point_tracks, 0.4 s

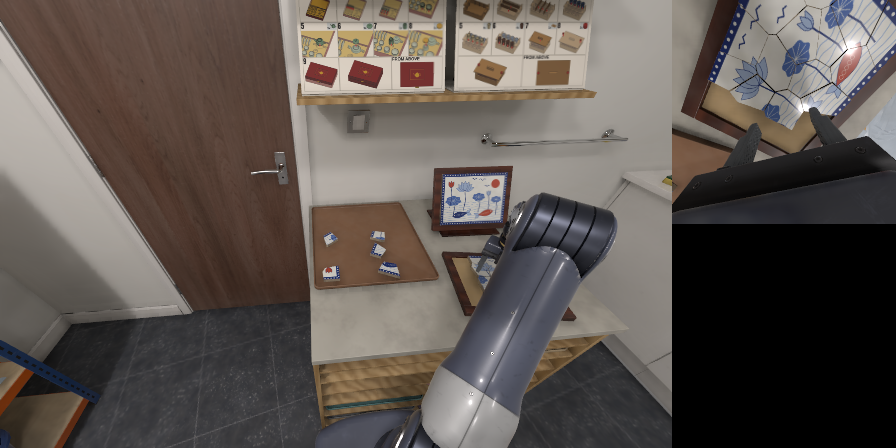R 486 157 760, 0 78 63, 74 42 -53, 71. Base. Camera 1492, 0 -77 -63
0: (509.7, 245.9, 0.684)
1: (477.1, 266.2, 0.784)
2: (508.8, 281.9, 0.736)
base: (0.000, 0.000, 0.000)

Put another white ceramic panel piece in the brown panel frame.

0: (501.8, 244.3, 0.687)
1: (468.0, 264.3, 0.788)
2: (503.9, 280.7, 0.738)
